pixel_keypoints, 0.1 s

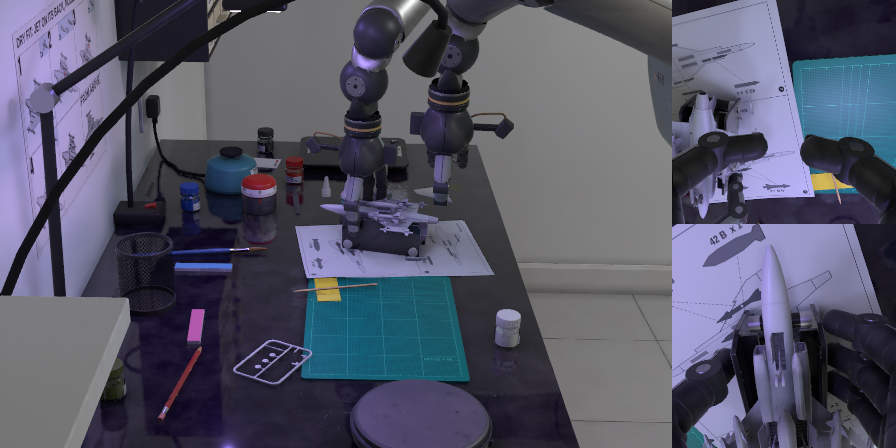R 40 -12 1695, -2 91 41, 28 -39 88, 53, tips 0 -38 145, 23 33 147, 0 33 147, -23 33 147. L 161 -42 1545, -1 88 47, -17 46 -87, 19, tips 0 19 129, 23 -102 129, 0 -17 131, -23 -101 131. Base. Camera 1476, 1 -91 -41

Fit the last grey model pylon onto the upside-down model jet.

R525387500518498505528479495t500505500i500495500m500495500r500496500 L609348500604465501606450499t500500499i500500500m500501500r500497497 B500500500
